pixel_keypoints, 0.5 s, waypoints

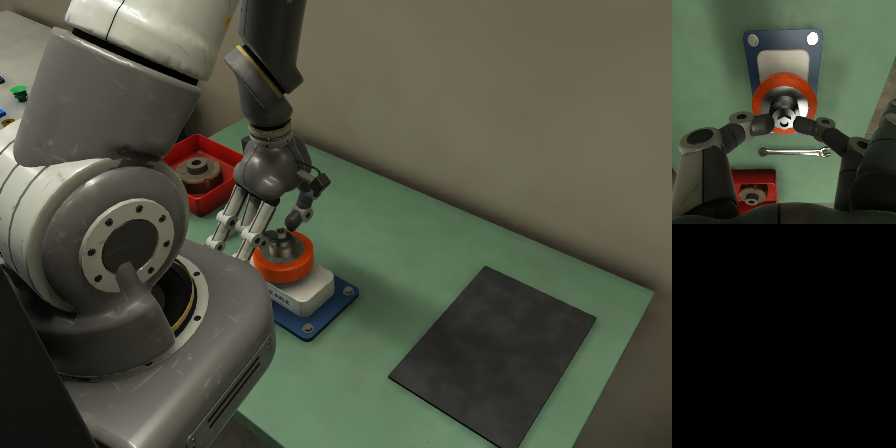R -86 15 930, 2 77 63, -69 47 -55, 21, tips 0 -24 158, 30 124 157, 0 21 160, -30 122 159. Base. Camera 727, -2 -77 -63

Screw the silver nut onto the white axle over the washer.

R439419500450508494441516506t500511495i500494505m500483492r500496503 B500500500
